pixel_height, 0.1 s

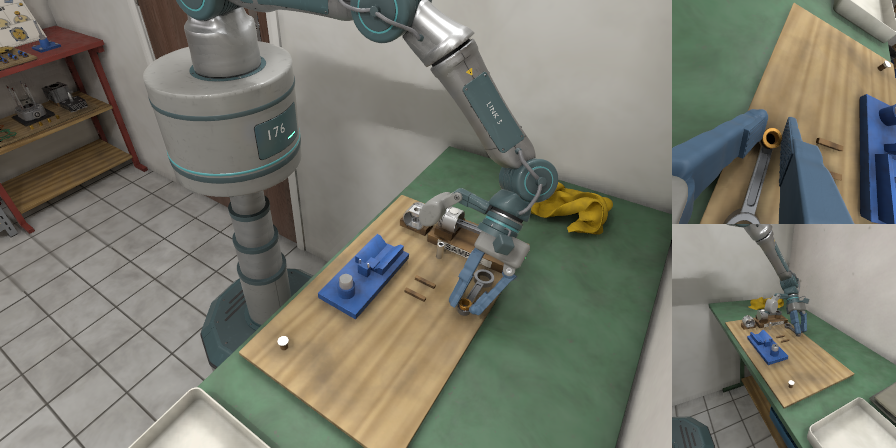R 200 633 512, -47 75 -46, -81 -15 57, 21. Camera 675, -3 65 76, 100 4 0

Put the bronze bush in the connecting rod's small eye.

R458301041500500500531
